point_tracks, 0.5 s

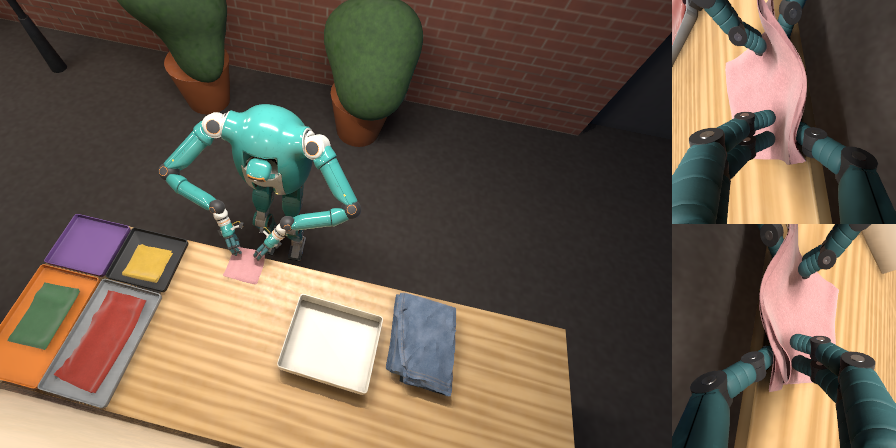R -476 131 1791, 33 89 32, 4 32 -95, 12, tips 0 -15 145, 12 14 147, -12 15 146. L -372 153 1786, -64 66 39, 30 -26 92, 14, tips 0 15 146, 12 -16 146, -12 -16 146. Base. Camera 2483, 5 -48 -87
0: (226.5, 228.1, 1.753)
1: (237.7, 248.6, 1.806)
2: (236.3, 251.2, 1.775)
3: (0.000, -0.015, 0.145)
4: (0.012, 0.014, 0.147)
5: (-0.012, 0.015, 0.146)
10: (272.5, 238.7, 1.739)
11: (260.0, 253.4, 1.801)
12: (256.5, 255.8, 1.770)
13: (0.000, 0.015, 0.146)
14: (0.012, -0.016, 0.146)
15: (-0.012, -0.016, 0.146)
base: (0.000, 0.000, 0.000)

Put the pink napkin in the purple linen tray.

0: (226.7, 227.7, 1.757)
1: (237.7, 248.7, 1.805)
2: (236.8, 250.3, 1.786)
3: (0.000, -0.005, 0.146)
4: (0.012, 0.005, 0.147)
5: (-0.012, 0.005, 0.147)
10: (273.0, 238.4, 1.743)
11: (259.8, 253.6, 1.800)
12: (257.8, 255.0, 1.781)
13: (0.000, 0.006, 0.146)
14: (0.012, -0.009, 0.146)
15: (-0.012, -0.008, 0.146)
